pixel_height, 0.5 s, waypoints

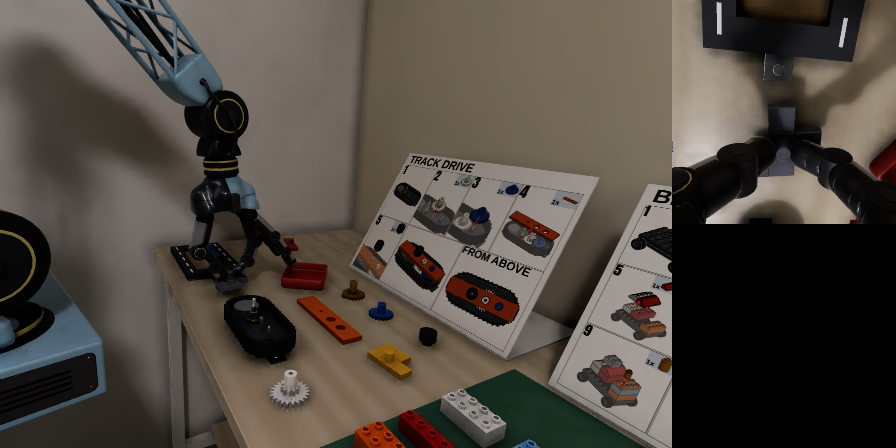R -184 271 721, 7 100 4, 83 -8 55, 10, tips 0 -19 175, 30 113 166, 0 15 177, -30 111 168. Camera 316, 1 24 97, 100 -6 0

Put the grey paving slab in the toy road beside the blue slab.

R219248065499432498490t500502500i500500500m500497499r500500500
